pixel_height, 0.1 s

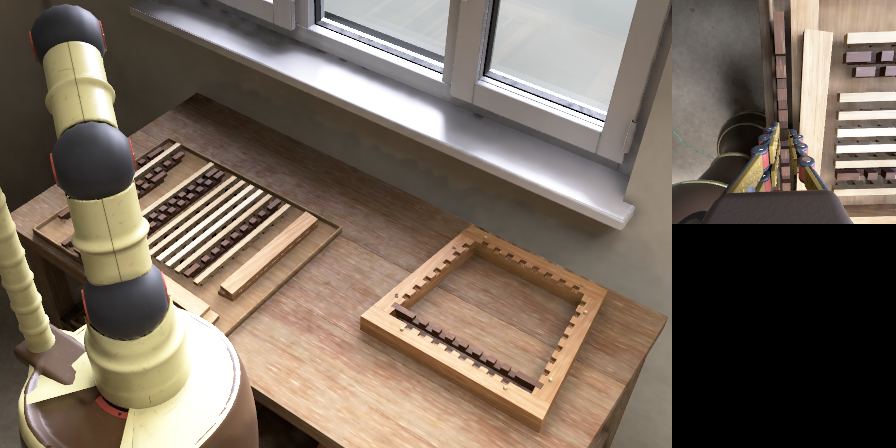R -453 1342 1273, 0 100 1, 59 0 80, 13. Base. Camera 1388, 0 68 73, 100 0 0

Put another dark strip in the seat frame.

R125270061500500500496 B500500500
